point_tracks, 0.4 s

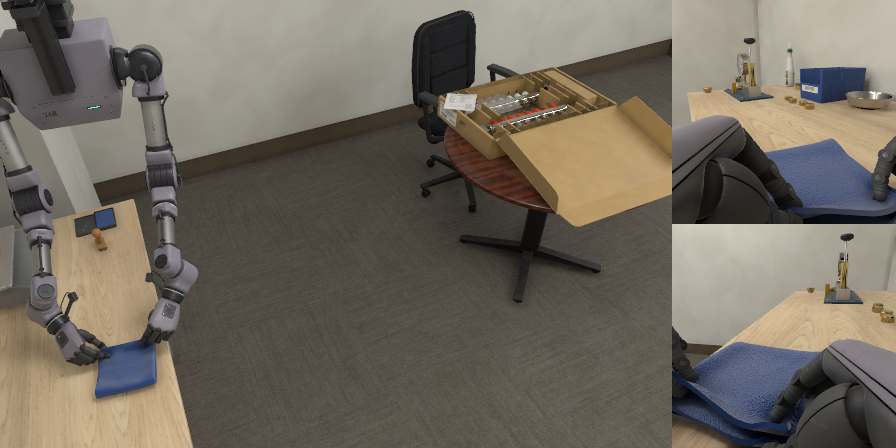R -668 374 1618, 67 50 55, 31 47 -82, 7, tips 17 31 125, 22 62 125, 5 44 74, -11 40 66, -27 38 60. L -553 340 1615, -53 81 26, -18 -41 89, 0, tips 14 -37 125, 21 -49 125, 5 -45 62, -12 -43 56, -28 -40 50. Base. Camera 1322, -4 -76 -65
0: (64.8, 336.2, 1.553)
1: (103.7, 349.3, 1.630)
2: (103.5, 355.5, 1.607)
3: (0.017, 0.031, 0.125)
4: (0.022, 0.062, 0.125)
5: (0.005, 0.044, 0.074)
6: (-0.011, 0.040, 0.066)
7: (-0.027, 0.038, 0.060)
10: (161.8, 309.3, 1.584)
11: (143.5, 339.1, 1.624)
12: (142.7, 343.3, 1.606)
13: (0.014, -0.037, 0.125)
14: (0.021, -0.049, 0.125)
15: (0.005, -0.045, 0.062)
16: (-0.012, -0.043, 0.056)
17: (-0.028, -0.040, 0.050)
base: (0.000, 0.000, 0.000)

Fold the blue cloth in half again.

0: (65.4, 337.4, 1.552)
1: (104.3, 351.4, 1.626)
2: (104.1, 356.0, 1.609)
3: (0.015, 0.039, 0.124)
4: (0.022, 0.054, 0.125)
7: (-0.027, 0.037, 0.059)
10: (161.9, 309.2, 1.584)
11: (143.6, 339.1, 1.624)
12: (142.7, 343.2, 1.606)
13: (0.017, -0.055, 0.119)
14: (0.020, -0.036, 0.120)
15: (0.005, -0.045, 0.063)
17: (-0.027, -0.039, 0.051)
